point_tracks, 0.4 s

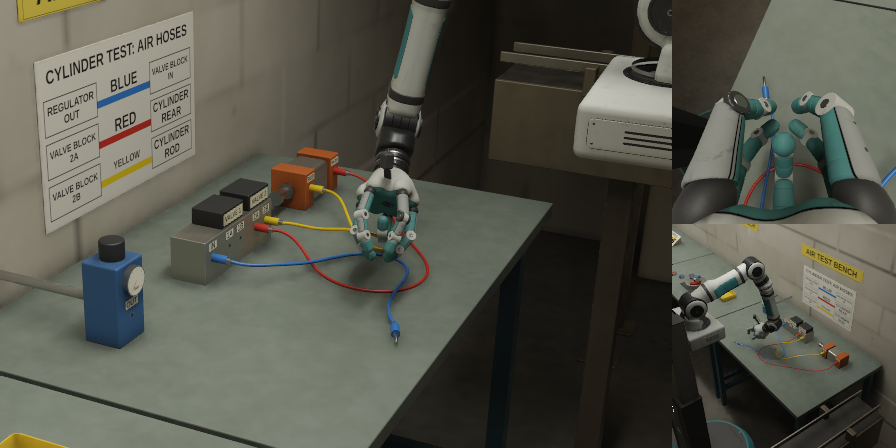R 72 46 1840, -14 88 -45, -52 32 79, 26, tips 0 -28 146, 27 -9 147, 9 11 146, 12 -17 93, -13 -4 146. Base. Camera 826, 3 -93 -37
0: (387.9, 187.5, 1.894)
1: (386.7, 246.7, 1.822)
2: (371.2, 255.0, 1.858)
3: (0.000, -0.028, 0.146)
4: (0.027, -0.009, 0.147)
5: (0.009, 0.011, 0.146)
6: (0.012, -0.017, 0.093)
7: (-0.013, -0.004, 0.146)
base: (0.000, 0.000, 0.000)

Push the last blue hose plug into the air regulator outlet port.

0: (392.2, 204.2, 1.900)
1: (401.8, 263.2, 1.827)
2: (383.5, 272.7, 1.860)
5: (0.009, 0.012, 0.147)
7: (-0.013, -0.004, 0.147)
